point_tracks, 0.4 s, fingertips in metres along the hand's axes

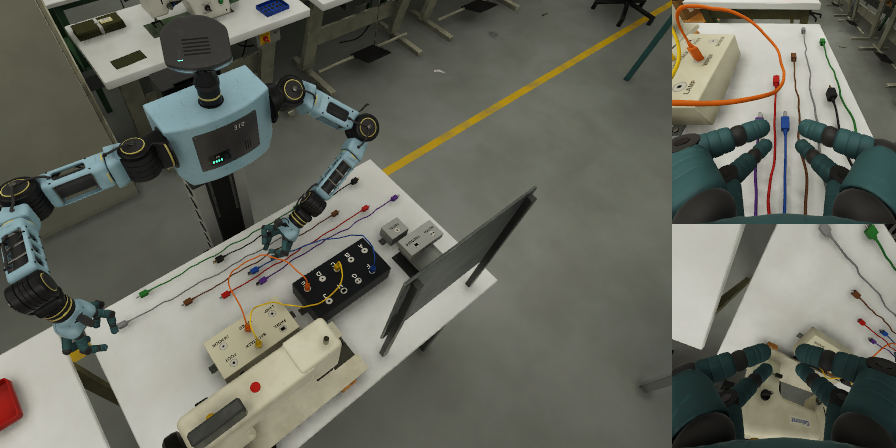R -557 268 999, 19 61 77, 30 -78 54, 20, tips 19 -19 109, 19 18 108, -19 21 131, -19 -21 131. L -228 89 1391, -70 70 14, -60 -68 41, 24, tips 19 20 109, 19 -20 109, -19 -21 131, -19 21 131. Base. Camera 1306, 6 -55 -83
0: (66.5, 313.2, 0.906)
1: (96.0, 343.3, 0.988)
2: (106.1, 327.7, 1.009)
3 thumb: (0.019, -0.019, 0.109)
4 index: (0.019, 0.018, 0.108)
5 middle: (-0.019, 0.021, 0.131)
6 ring: (-0.019, -0.021, 0.131)
10: (291.0, 224.6, 1.374)
11: (262.8, 245.3, 1.400)
12: (269.8, 254.6, 1.382)
13 thumb: (0.019, 0.020, 0.109)
14 index: (0.019, -0.020, 0.109)
15 middle: (-0.019, -0.021, 0.131)
16 ring: (-0.019, 0.021, 0.131)
base: (0.000, 0.000, 0.000)

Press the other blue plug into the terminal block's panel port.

0: (66.4, 313.2, 0.906)
1: (95.8, 343.6, 0.987)
2: (106.0, 327.7, 1.009)
4 index: (0.019, 0.018, 0.109)
10: (278.0, 238.1, 1.389)
11: (249.5, 258.4, 1.409)
12: (256.4, 267.7, 1.391)
16 ring: (-0.019, 0.021, 0.130)
